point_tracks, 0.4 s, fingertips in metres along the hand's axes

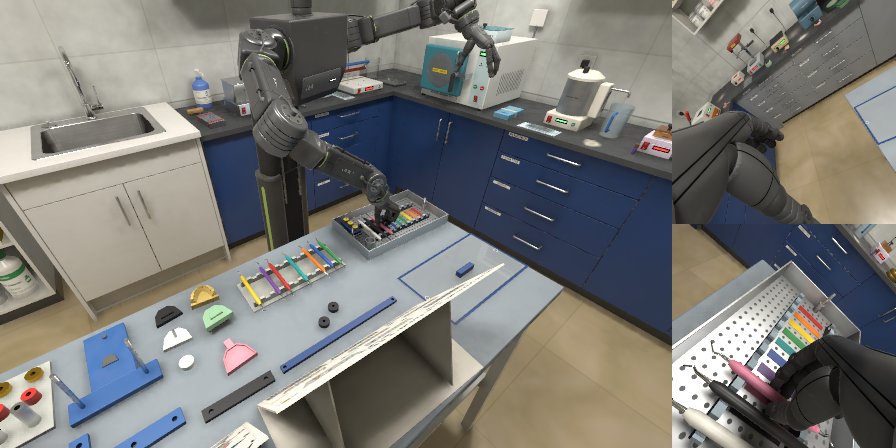R 147 -1 1045, -12 84 53, 83 -20 51, 9, tips 12 26 105, 20 48 104, 5 48 104, -9 36 47, -18 35 43. L 395 -437 933, 0 80 60, -80 -36 48, 81, tips 13 10 103, 18 -89 104, 3 -90 105, -11 -90 102, -24 -88 86. Base. Camera 647, 0 -80 -60
0: (388.7, 189.4, 0.981)
1: (377.4, 223.7, 1.038)
2: (384.3, 221.9, 1.053)
3 thumb: (0.012, 0.026, 0.105)
4 index: (0.020, 0.048, 0.104)
5 middle: (0.005, 0.048, 0.104)
6 ring: (-0.009, 0.036, 0.047)
7 little: (-0.018, 0.035, 0.043)
10: (484.6, 21.0, 0.861)
11: (455.9, 67.9, 0.957)
12: (491.3, 72.6, 0.909)
13 thumb: (0.013, 0.010, 0.103)
14 index: (0.018, -0.089, 0.104)
15 middle: (0.003, -0.090, 0.105)
16 ring: (-0.011, -0.090, 0.102)
17 little: (-0.024, -0.088, 0.086)
base: (0.000, 0.000, 0.000)

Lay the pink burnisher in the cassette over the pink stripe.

0: (388.9, 184.6, 0.970)
1: (377.2, 219.7, 1.026)
2: (384.7, 217.8, 1.042)
4 index: (0.020, 0.049, 0.104)
5 middle: (0.005, 0.050, 0.105)
6 ring: (-0.009, 0.036, 0.049)
7 little: (-0.018, 0.035, 0.044)
10: (484.2, 20.8, 0.861)
11: (455.6, 67.7, 0.957)
12: (490.9, 72.3, 0.909)
